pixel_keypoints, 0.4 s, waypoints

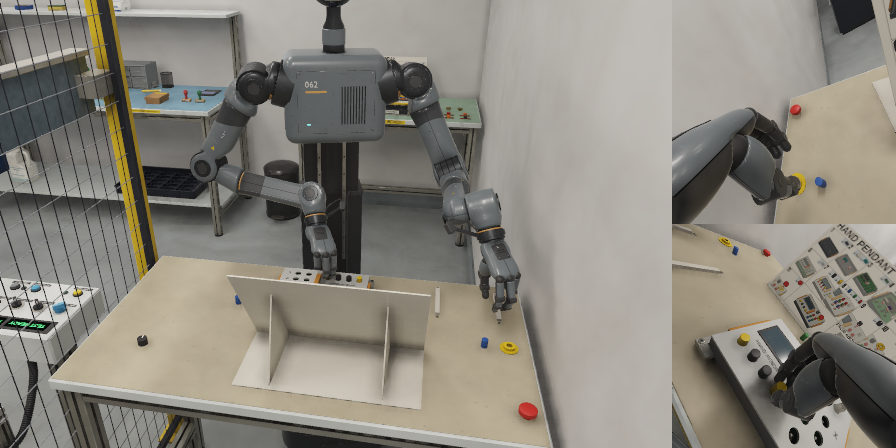R -24 136 1512, 0 89 46, 25 44 -86, 5, tips 17 34 123, 25 58 124, 6 53 124, -14 42 56. L 365 176 1245, 0 89 45, -34 -43 84, 35, tips 17 -21 123, 26 -72 125, 6 -72 125, -13 -40 66. Camera 863, 0 -89 -45

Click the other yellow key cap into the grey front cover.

R490515501490568499492573503t503518494i499485494m500498499r500500500 L661545500648603498660620502t500500500i500500500m500501500r500500500
